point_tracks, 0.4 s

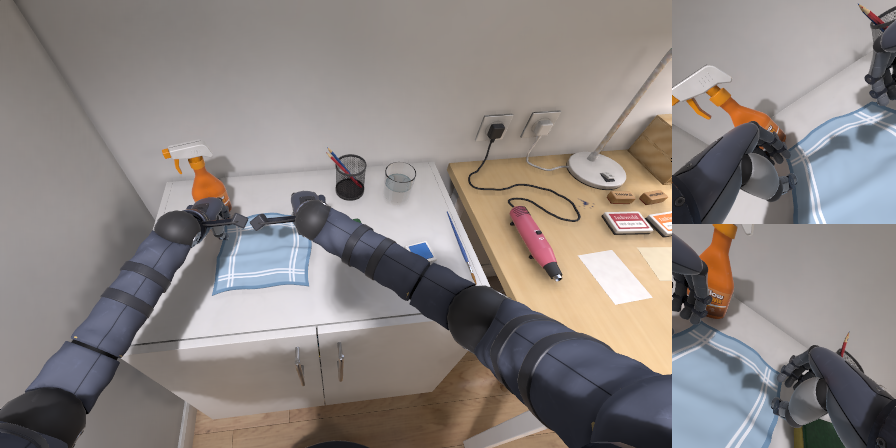R -87 -1 822, -11 49 87, -14 -87 47, 23, tips 15 28 124, 21 66 125, 4 66 125, -12 66 122, -28 69 109. L -265 11 811, 5 47 88, 15 87 -47, 22, tips 15 -28 125, 21 -65 126, 4 -66 126, -13 -66 121, -28 -68 109. Camera 1444, 0 -63 -77
0: (300.1, 194.8, 0.718)
1: (299.9, 230.2, 0.812)
2: (298.3, 214.8, 0.832)
3: (0.015, 0.028, 0.124)
4: (0.021, 0.066, 0.125)
5: (0.004, 0.066, 0.125)
6: (-0.012, 0.066, 0.122)
7: (-0.028, 0.069, 0.109)
10: (204.7, 201.3, 0.705)
11: (224.3, 235.4, 0.801)
12: (224.5, 220.0, 0.821)
13: (0.015, -0.028, 0.125)
14: (0.021, -0.065, 0.126)
15: (0.004, -0.066, 0.126)
16: (-0.013, -0.066, 0.121)
17: (-0.028, -0.068, 0.109)

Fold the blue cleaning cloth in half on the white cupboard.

0: (301.1, 197.9, 0.708)
1: (301.3, 240.5, 0.789)
2: (299.9, 220.5, 0.822)
3: (0.015, 0.020, 0.124)
4: (0.021, 0.074, 0.125)
5: (0.004, 0.074, 0.125)
6: (-0.012, 0.075, 0.122)
7: (-0.028, 0.077, 0.109)
10: (203.7, 204.6, 0.696)
11: (222.8, 245.9, 0.778)
12: (224.4, 226.1, 0.810)
13: (0.014, -0.021, 0.125)
14: (0.021, -0.072, 0.126)
15: (0.004, -0.072, 0.126)
16: (-0.013, -0.074, 0.122)
17: (-0.028, -0.075, 0.109)
